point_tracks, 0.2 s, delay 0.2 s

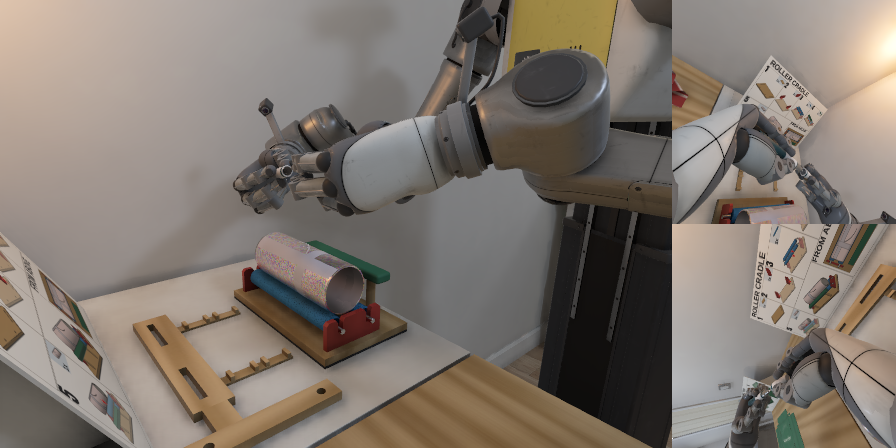R -72 -65 549, 44 3 -90, -67 67 -31, 4, tips 17 40 134, 26 60 135, 6 59 135, -11 46 60. L -25 -62 463, -54 -5 84, 75 -47 46, 2, tips 17 -40 134, 26 -58 136, 6 -59 136, -11 -47 60. Base. Camera 351, 1 -96 -28
0: (252.8, 177.9, 0.657)
1: (284.7, 166.0, 0.553)
2: (271.4, 177.9, 0.546)
3: (0.017, 0.040, 0.134)
4: (0.026, 0.060, 0.135)
5: (0.006, 0.059, 0.135)
6: (-0.011, 0.046, 0.060)
10: (382.7, 155.2, 0.363)
11: (319.1, 160.7, 0.468)
12: (303.2, 169.0, 0.458)
13: (0.017, -0.040, 0.134)
14: (0.026, -0.058, 0.136)
15: (0.006, -0.059, 0.136)
16: (-0.011, -0.047, 0.060)
base: (0.000, 0.000, 0.000)

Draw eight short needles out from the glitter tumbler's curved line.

0: (252.7, 178.0, 0.657)
1: (283.6, 167.0, 0.552)
2: (272.3, 177.0, 0.546)
3: (0.013, 0.048, 0.132)
4: (0.025, 0.058, 0.135)
5: (0.006, 0.053, 0.132)
10: (381.8, 156.2, 0.365)
11: (318.1, 161.7, 0.470)
12: (303.6, 169.3, 0.461)
13: (0.018, -0.049, 0.131)
14: (0.024, -0.052, 0.133)
15: (0.006, -0.053, 0.133)
